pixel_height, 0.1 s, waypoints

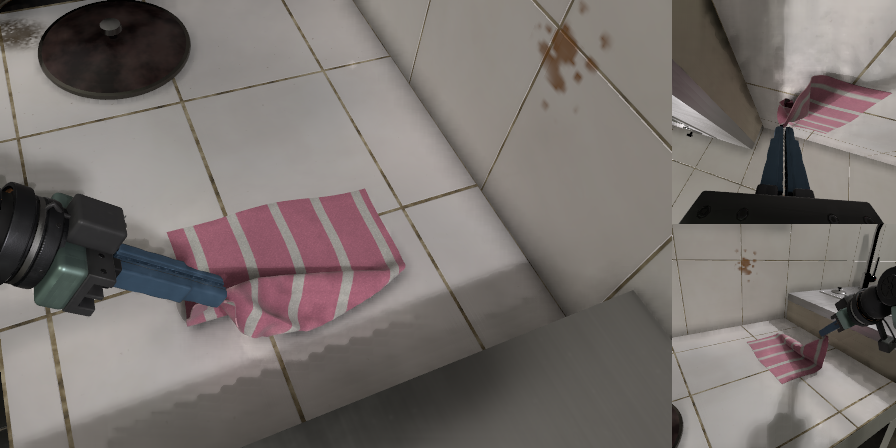R -70 452 232, 74 66 12, -34 22 91, 2. Camera 559, 7 83 56, 100 -9 0

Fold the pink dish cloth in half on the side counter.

R194263108482490493503
